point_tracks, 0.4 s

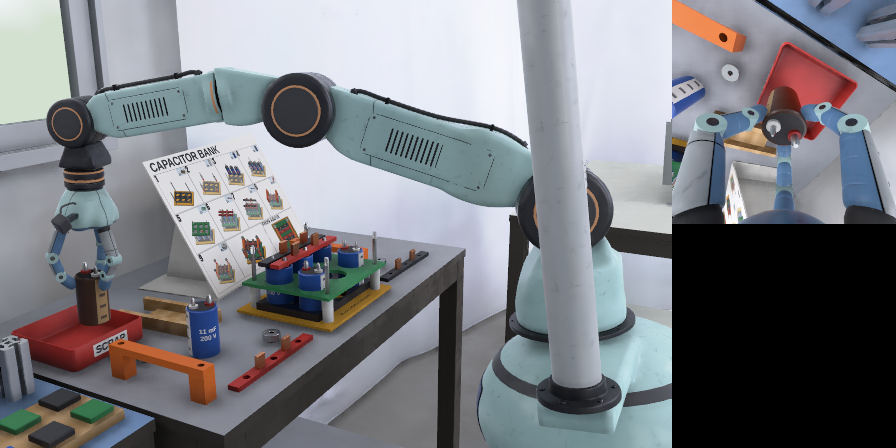R -392 87 1121, -3 96 27, -83 -17 53, 43, tips 0 -30 146, 26 15 146, -25 15 146. Base. Camera 493, -2 -96 -26
0: (85.4, 204.4, 1.089)
1: (103.4, 281.2, 1.105)
2: (78.1, 272.9, 1.138)
3: (0.000, -0.030, 0.146)
4: (0.026, 0.015, 0.146)
5: (-0.025, 0.015, 0.146)
base: (0.000, 0.000, 0.000)

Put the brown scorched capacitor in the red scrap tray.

0: (90.0, 230.2, 1.106)
1: (104.6, 304.4, 1.125)
2: (85.3, 297.5, 1.151)
3: (0.000, -0.008, 0.138)
4: (-0.001, -0.003, 0.131)
5: (0.001, 0.001, 0.133)
